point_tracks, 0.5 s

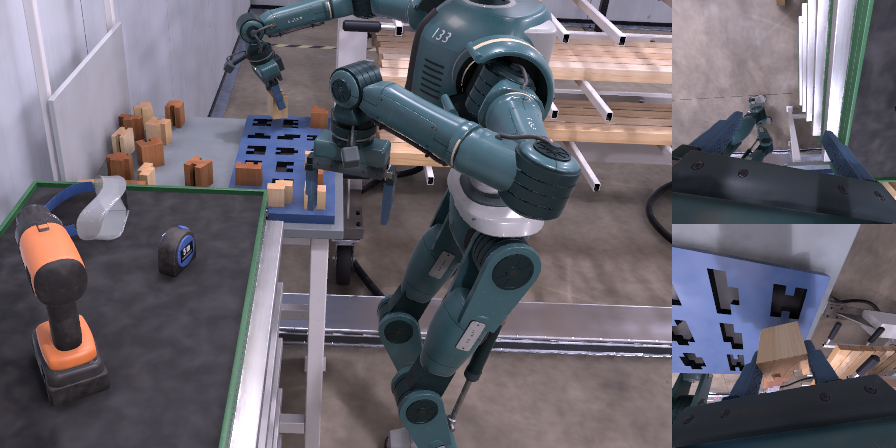R -154 -324 1942, 27 75 60, -38 -50 78, 53. L 20 -24 1182, -5 85 52, -96 -19 22, 110. Base. Camera 825, 4 -85 -52
0: (261.2, 58.9, 1.870)
1: (280.8, 104.5, 1.913)
2: (272.0, 94.3, 1.971)
10: (351.7, 139.3, 1.120)
11: (308.8, 200.6, 1.197)
12: (387.0, 215.4, 1.168)
base: (0.000, 0.000, 0.000)

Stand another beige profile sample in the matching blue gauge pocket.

0: (270.6, 59.4, 1.884)
1: (287.1, 106.1, 1.918)
2: (285.7, 96.2, 1.976)
10: (351.6, 139.3, 1.120)
11: (308.7, 200.6, 1.197)
12: (386.9, 215.3, 1.168)
